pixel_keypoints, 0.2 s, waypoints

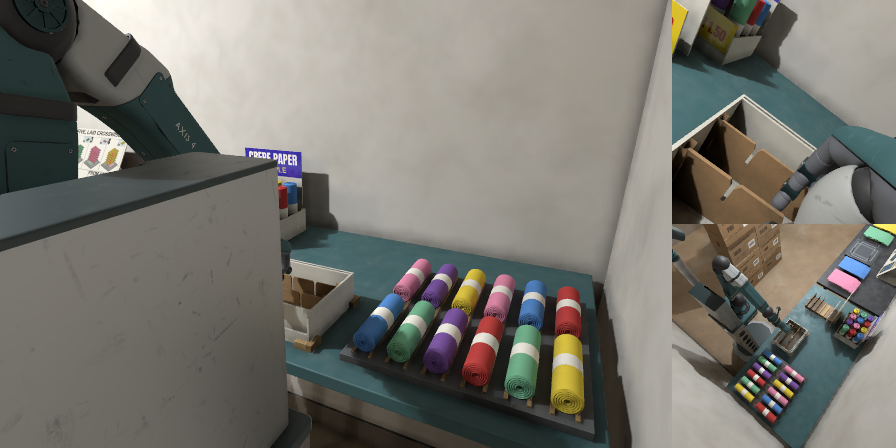R -123 121 828, -5 89 45, 51 -37 78, 5, tips 15 32 124, 15 61 125, 7 43 70. Base. Camera 432, 0 -95 -32

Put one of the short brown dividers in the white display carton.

R435508499431596496441585502t500500500i500499500m500501503 B499500500
